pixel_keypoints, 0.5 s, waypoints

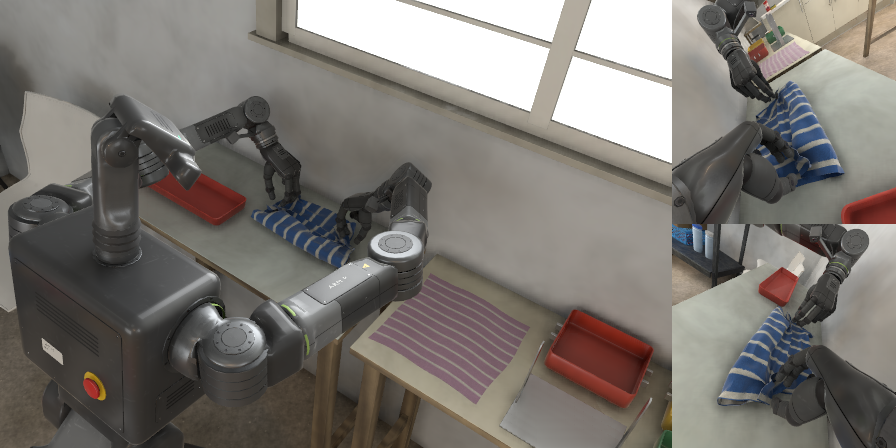R 36 26 1438, -18 81 56, -75 -48 46, 23, tips 15 28 124, 24 65 125, 6 66 126, -10 40 66, -21 39 59. L -144 -66 1531, -11 84 54, -86 -35 37, 22, tips 15 -28 124, 24 -65 125, 7 -65 125, -10 -40 66, -22 -39 60. Base. Camera 1757, 7 -77 -64

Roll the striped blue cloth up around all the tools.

R518436486520502497508488499t500500500i500500500m500499500r500500500l500500500 L450386488447439501461448501t500500500i500499501m500500500r500500500l500500500 B500500500
